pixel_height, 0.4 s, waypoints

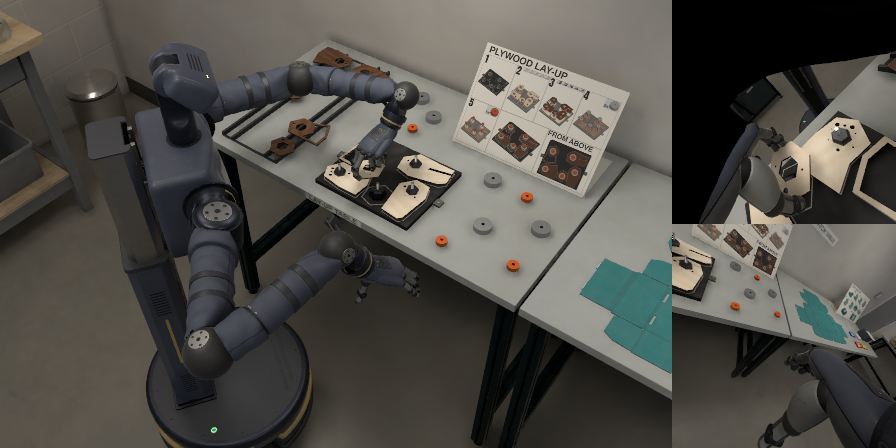R 55 1196 945, 0 100 0, 95 0 31, 96, tips 15 -12 123, 21 106 124, 4 106 125, -13 107 122, -28 104 102. L 39 1255 1422, -2 100 -1, 78 2 63, 73, tips 15 -3 124, 23 -91 126, 6 -92 125, -10 -43 56, -22 -42 51. Base. Camera 1351, -3 72 69, 100 4 0

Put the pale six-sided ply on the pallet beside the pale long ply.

R384291155t500500500 L377177079500509499485t501470498i499516500m500514499r500500501l500500500
